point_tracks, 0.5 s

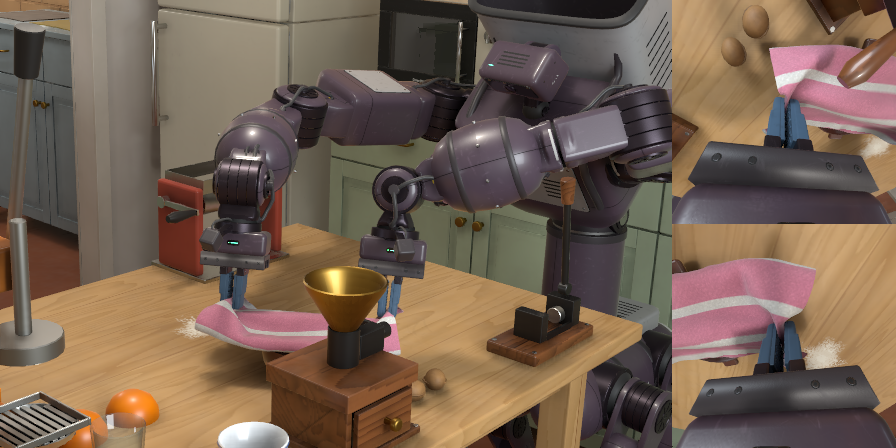R -154 112 1625, -9 99 6, -99 -9 9, 6. L 75 123 1597, -10 99 5, -99 -10 9, 4. Camera 682, 3 -96 -29
0: (237.6, 218.0, 1.617)
1: (239.9, 299.4, 1.623)
2: (222.4, 297.6, 1.626)
10: (395.0, 225.5, 1.592)
11: (378.2, 306.5, 1.599)
12: (394.9, 308.3, 1.596)

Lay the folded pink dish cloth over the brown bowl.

0: (238.0, 238.7, 1.628)
1: (239.5, 319.6, 1.633)
2: (222.8, 317.8, 1.636)
10: (394.2, 246.6, 1.602)
11: (376.8, 326.9, 1.608)
12: (394.6, 328.9, 1.606)
